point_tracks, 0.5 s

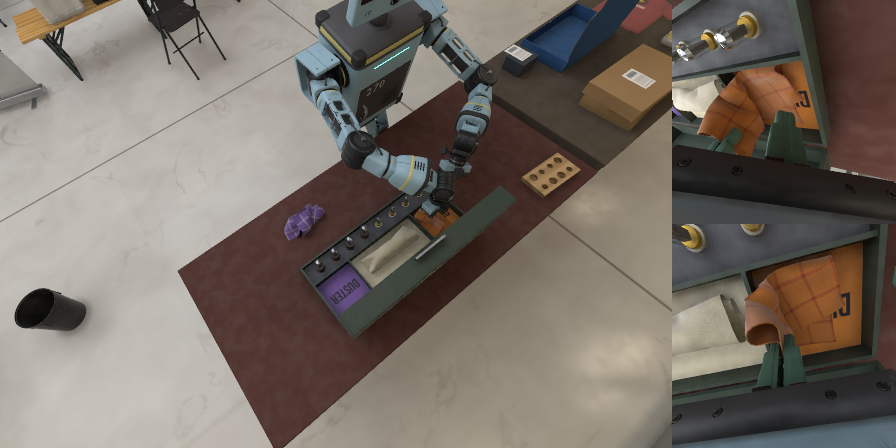R 377 -36 1248, 9 45 89, 79 -57 21, 3. L 445 -137 1291, -15 81 57, 98 3 22, 0. Base. Camera 2036, -9 -45 -89
0: (437.4, 198.0, 1.141)
1: (429.2, 215.5, 1.245)
2: (433.4, 212.2, 1.250)
10: (455.6, 161.9, 1.222)
11: (447.0, 189.2, 1.293)
12: (442.6, 189.0, 1.288)
base: (0.000, 0.000, 0.000)

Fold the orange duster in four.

0: (437.3, 198.1, 1.141)
1: (429.4, 215.4, 1.246)
2: (433.1, 212.4, 1.250)
10: (450.2, 174.1, 1.242)
11: (443.0, 200.8, 1.309)
12: (438.9, 201.0, 1.303)
